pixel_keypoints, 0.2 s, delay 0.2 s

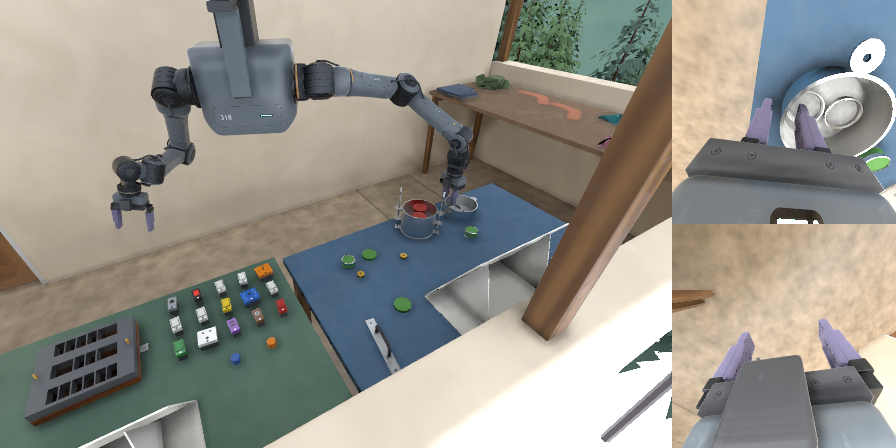R -704 6 1161, -14 89 44, -99 -9 -13, 94. L 493 -106 1447, 3 80 60, 54 49 -68, 34. Base. Camera 835, -3 -80 -60

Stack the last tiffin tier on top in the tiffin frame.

R295454500 L616426500613463508609461492 B500500500
